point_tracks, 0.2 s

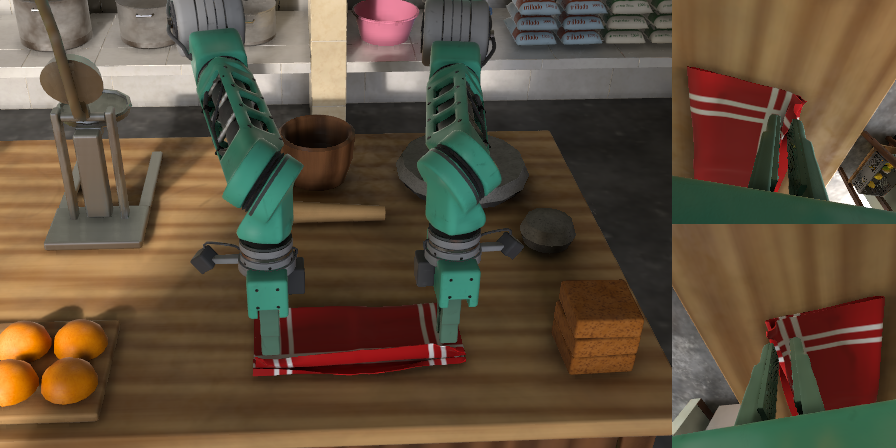R -83 160 1150, 0 87 50, -7 -50 86, 15. L 143 149 1168, 0 87 50, 7 50 -86, 11. Base. Camera 807, 0 -83 -56
0: (266.4, 269.3, 1.091)
1: (270.4, 356.7, 1.135)
2: (270.2, 339.7, 1.166)
10: (451.2, 259.7, 1.108)
11: (447.3, 344.9, 1.154)
12: (443.2, 330.6, 1.181)
base: (0.000, 0.000, 0.000)

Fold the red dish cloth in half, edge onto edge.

0: (266.0, 260.1, 1.083)
1: (270.0, 353.1, 1.119)
2: (269.7, 327.1, 1.166)
10: (452.0, 251.0, 1.099)
11: (449.8, 342.8, 1.136)
12: (442.5, 317.7, 1.182)
